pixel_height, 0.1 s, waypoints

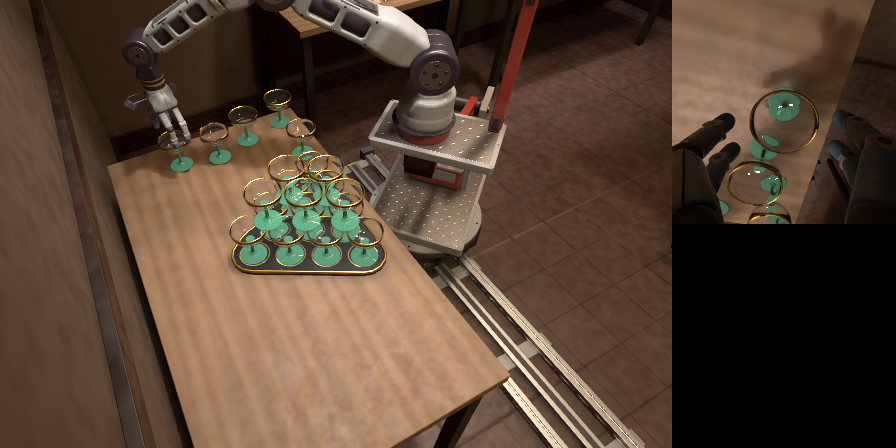R -490 804 1081, 0 100 0, -65 0 76, 104, tips 18 -60 147, 18 60 147, -18 59 147, -18 -60 147. Base. Camera 927, -2 75 67, 100 2 0

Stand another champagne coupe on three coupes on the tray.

R171136105500501499501t500500500i500500500m500500500r500500500 B501500500
